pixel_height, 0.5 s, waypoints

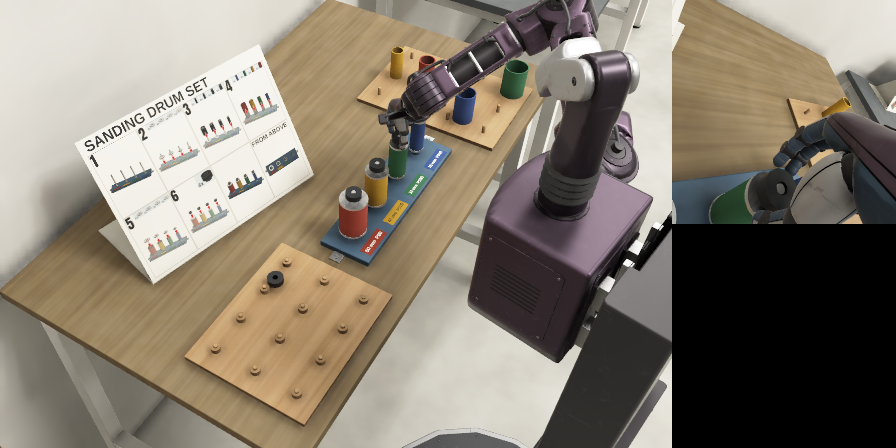R 122 987 1122, 1 100 0, -25 1 97, 38, tips 13 13 105, 20 64 105, 5 65 105, -8 34 54, -18 33 49. Base. Camera 1107, 0 74 67, 100 0 0

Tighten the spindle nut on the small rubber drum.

R398136119499393501501t500500500i500500500m500500500r500500501l500500501 B500500500
